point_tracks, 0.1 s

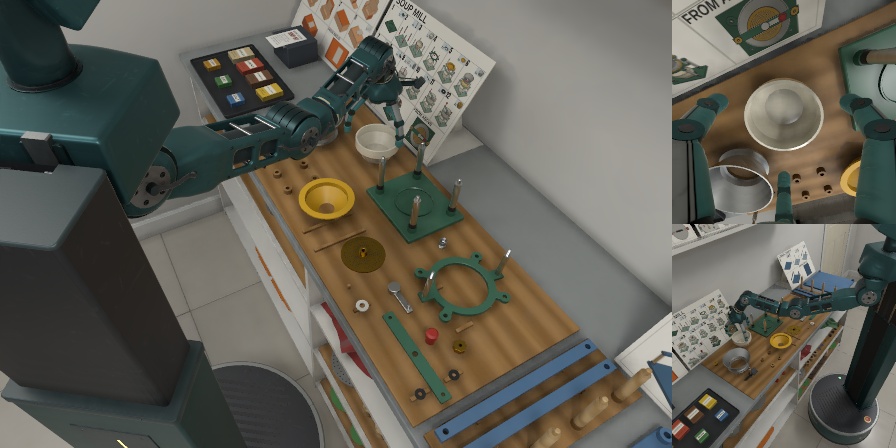R 109 -250 1222, 0 65 76, -41 69 -60, 141, tips 0 -79 153, 68 39 152, -68 39 152. Base. Camera 864, 0 -65 -76
0: (381.1, 83.6, 1.131)
1: (388.6, 107.5, 1.270)
2: (365.9, 143.4, 1.174)
3: (0.000, -0.079, 0.153)
4: (0.068, 0.039, 0.152)
5: (-0.068, 0.039, 0.152)
base: (0.000, 0.000, 0.000)

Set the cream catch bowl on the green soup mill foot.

0: (380.4, 90.4, 1.145)
1: (387.8, 113.2, 1.284)
2: (365.3, 149.3, 1.188)
3: (0.000, -0.079, 0.152)
